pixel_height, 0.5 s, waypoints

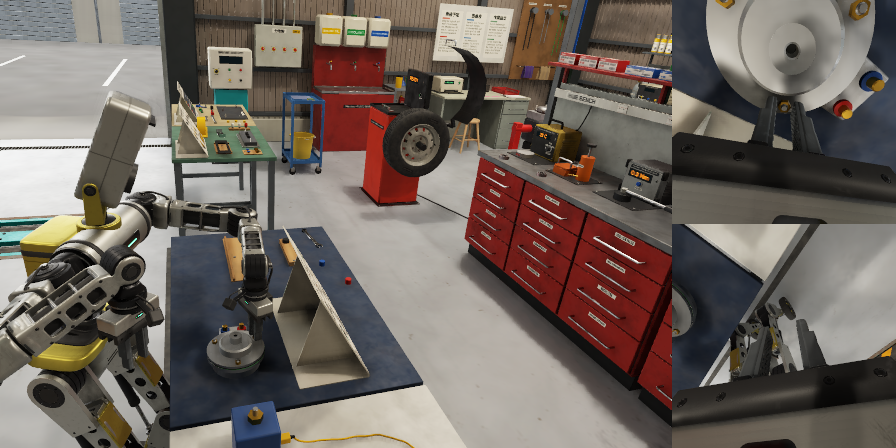R -358 654 758, 0 100 0, -39 0 -92, 29. L -168 816 1064, 0 100 0, -59 0 81, 18. Base. Camera 886, 3 41 91, 100 -6 0

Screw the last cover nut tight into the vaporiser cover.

L254332069500422500500 B500500500
